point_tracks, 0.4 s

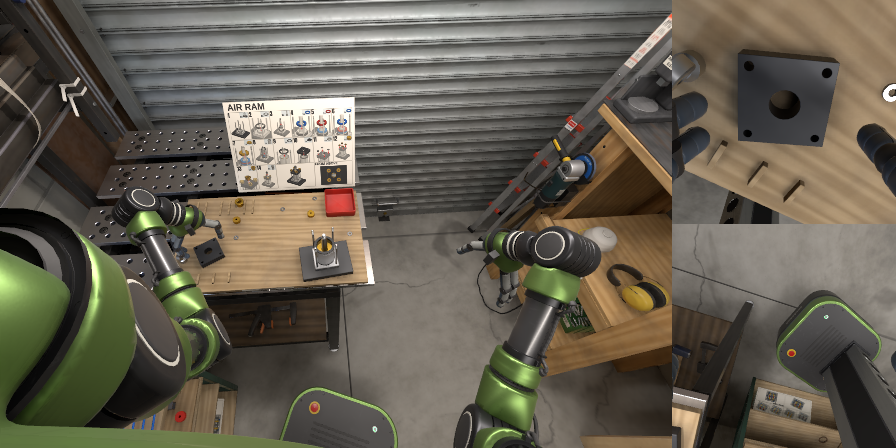R 351 120 736, 0 56 83, 47 73 -49, 126, tips 0 -75 146, 12 74 147, -12 74 147. L -392 57 902, 1 56 83, 84 -45 29, 90, tips 0 54 146, 12 -53 147, -12 -53 147. Base. Camera 859, 0 -56 -83
0: (504.2, 248.6, 0.637)
1: (460.9, 249.4, 0.772)
2: (503.9, 299.1, 0.700)
3: (0.000, -0.075, 0.146)
4: (0.012, 0.074, 0.147)
5: (-0.012, 0.074, 0.147)
10: (184.6, 219.1, 0.803)
11: (219.4, 233.8, 0.918)
12: (183.0, 251.3, 0.886)
13: (0.000, 0.054, 0.146)
14: (0.012, -0.053, 0.147)
15: (-0.012, -0.053, 0.147)
base: (0.000, 0.000, 0.000)

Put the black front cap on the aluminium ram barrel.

0: (504.5, 248.6, 0.637)
1: (461.1, 249.5, 0.772)
2: (504.1, 299.2, 0.700)
10: (185.4, 219.8, 0.806)
11: (219.8, 234.3, 0.922)
12: (183.5, 251.7, 0.889)
14: (0.012, -0.052, 0.147)
15: (-0.012, -0.052, 0.147)
